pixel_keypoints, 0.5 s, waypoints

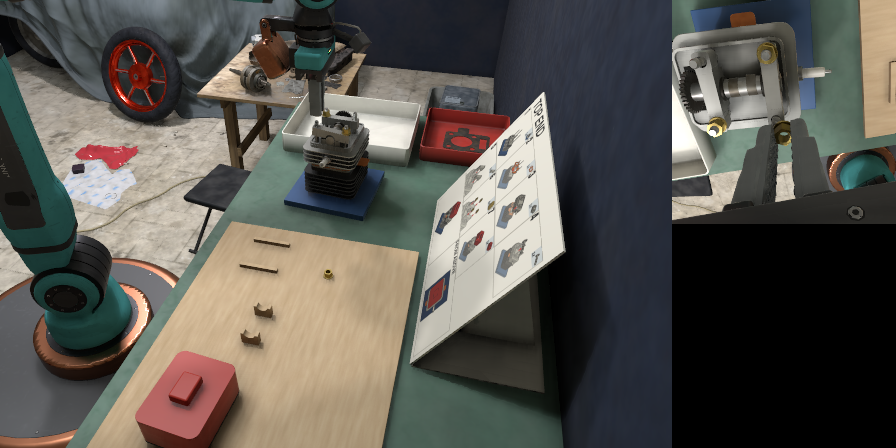R -35 -218 980, 0 78 63, -21 61 -76, 12. Camera 1442, 0 -77 -63

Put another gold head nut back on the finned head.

R478236518480325514479335519
